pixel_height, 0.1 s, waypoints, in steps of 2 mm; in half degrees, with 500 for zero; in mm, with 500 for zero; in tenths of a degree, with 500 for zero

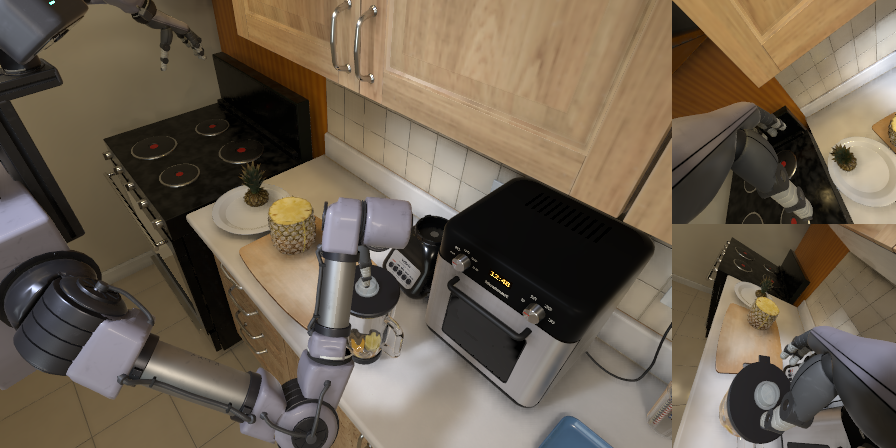R 39 605 565, 1 100 0, -16 0 99, 79, tips 15 0 124, 25 94 126, 5 94 125, -15 94 122, -37 89 109. L -432 410 1159, 0 100 0, -69 0 -72, 96, tips 15 12 123, 26 -105 124, 5 -106 125, -16 -106 122, -40 -102 103. Base. Camera 1841, -1 66 75, 100 2 0

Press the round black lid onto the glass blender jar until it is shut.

R351260630500500501501t500501500i500500500m500500500r500500500l499504498 L182060716 B500500500
